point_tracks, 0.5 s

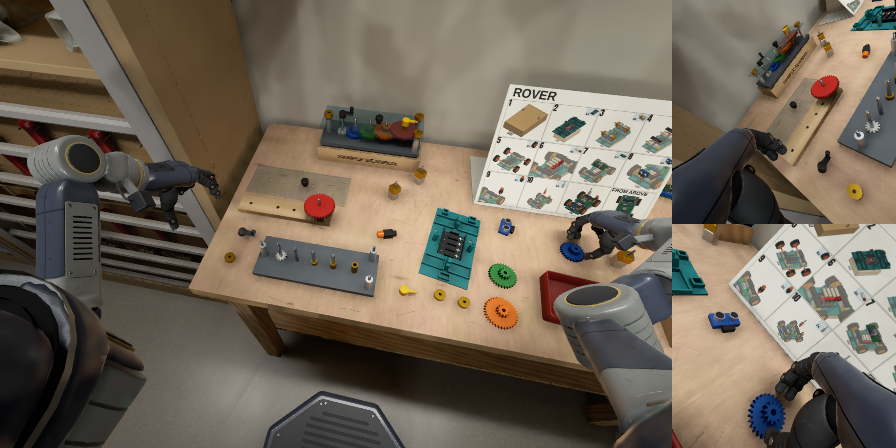R 582 49 751, 0 57 82, -11 -82 57, 39, tips 15 20 124, 24 74 126, 7 74 125, -10 40 66, -21 39 59. L -293 -34 659, 0 57 82, -60 65 -46, 90, tips 15 6 124, 24 -99 125, 7 -99 125, -10 -40 66, -21 -39 59. Base. Head 12 55. Camera 685, 0 -57 -82
0: (618.0, 213.8, 0.653)
1: (587.8, 254.8, 0.735)
2: (574.0, 233.5, 0.768)
3: (0.015, 0.020, 0.124)
4: (0.024, 0.074, 0.126)
5: (0.007, 0.074, 0.125)
6: (-0.010, 0.040, 0.066)
7: (-0.021, 0.039, 0.059)
10: (169.2, 164.9, 0.561)
11: (171.7, 223.8, 0.634)
12: (214.4, 190.5, 0.684)
13: (0.015, 0.006, 0.124)
14: (0.024, -0.099, 0.125)
15: (0.007, -0.099, 0.125)
16: (-0.010, -0.040, 0.066)
17: (-0.021, -0.039, 0.059)
base: (0.000, 0.000, 0.000)
head: (0.209, 0.961)

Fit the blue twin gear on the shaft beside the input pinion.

0: (613.2, 218.0, 0.665)
1: (584.1, 257.8, 0.747)
2: (570.6, 236.6, 0.780)
13: (0.015, 0.005, 0.124)
14: (0.024, -0.100, 0.125)
15: (0.007, -0.100, 0.125)
17: (-0.022, -0.039, 0.059)
head: (0.208, 0.959)
